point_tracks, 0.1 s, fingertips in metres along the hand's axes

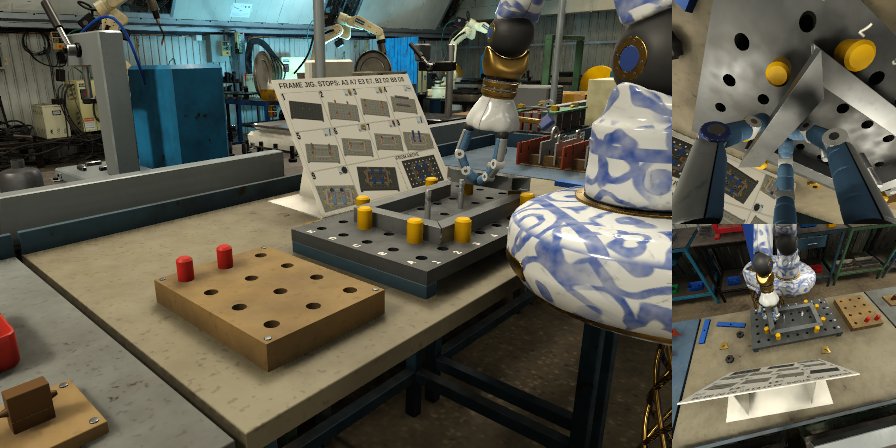R 270 -87 983, -9 91 40, -69 23 -68, 16, tips 0 -27 147, 6 8 143, -9 8 143. Base. Camera 298, -2 -96 -29
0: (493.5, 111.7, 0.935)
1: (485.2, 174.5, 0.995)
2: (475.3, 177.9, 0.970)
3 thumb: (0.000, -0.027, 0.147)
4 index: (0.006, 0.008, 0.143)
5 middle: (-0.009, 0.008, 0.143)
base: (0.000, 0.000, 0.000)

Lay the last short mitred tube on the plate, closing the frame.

0: (494.1, 112.3, 0.937)
1: (483.8, 175.7, 0.992)
2: (478.0, 177.6, 0.977)
3 thumb: (0.000, 0.002, 0.132)
4 index: (0.005, -0.012, 0.136)
5 middle: (-0.009, -0.009, 0.138)
